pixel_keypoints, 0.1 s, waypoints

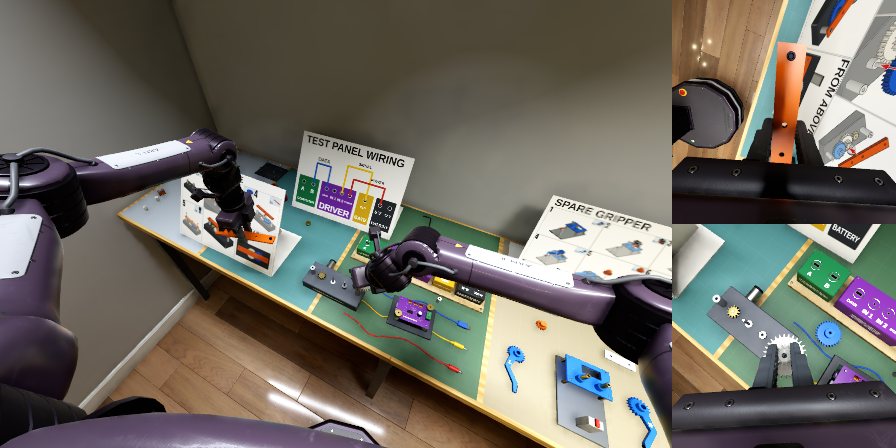R 80 136 713, -12 23 97, 97 -19 17, 14. L -262 31 771, 0 67 75, 21 -73 65, 25. Base. Camera 779, 0 -67 -75

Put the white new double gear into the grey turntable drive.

R530564521515569519522567516 L397470500410511490408518511 B500500500
